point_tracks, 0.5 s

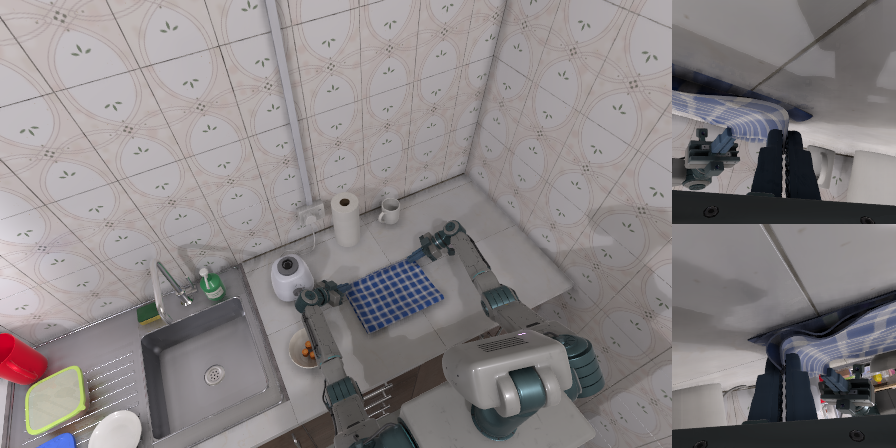R 306 143 1593, -76 55 35, 13 65 -75, 3. L 43 247 1532, 71 -15 69, -68 -40 62, 3. Camera 2236, -8 -63 -77
0: (434.5, 242.4, 1.550)
1: (409.0, 256.1, 1.601)
2: (410.5, 260.1, 1.584)
10: (323.6, 294.1, 1.449)
11: (343.9, 284.4, 1.539)
12: (347.9, 287.2, 1.525)

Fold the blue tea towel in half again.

0: (434.6, 242.6, 1.551)
1: (408.6, 254.9, 1.607)
2: (411.1, 261.5, 1.579)
10: (323.8, 294.8, 1.446)
11: (342.7, 284.2, 1.541)
12: (349.4, 289.1, 1.518)
